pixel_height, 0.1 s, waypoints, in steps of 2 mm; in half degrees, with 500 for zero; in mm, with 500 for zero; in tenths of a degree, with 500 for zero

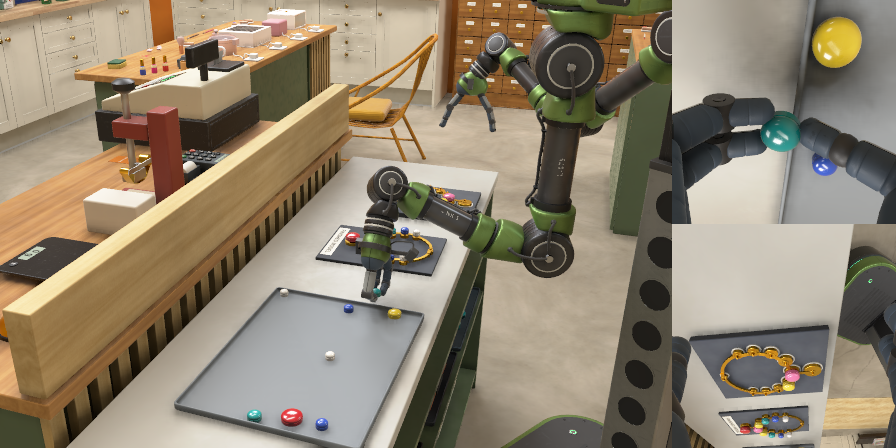R 391 616 2105, -8 97 -25, 95 0 -32, 126, tips 0 -75 146, 12 74 147, -12 74 147. L 82 762 1332, 1 100 7, -34 7 -94, 15, tips 0 17 129, 12 -14 130, -12 -17 131. Base. Camera 1608, 0 41 91, 100 0 0

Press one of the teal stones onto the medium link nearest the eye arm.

R467124496500500500500 L378286429499498499486t500496498i500502499m500503499 B500500500
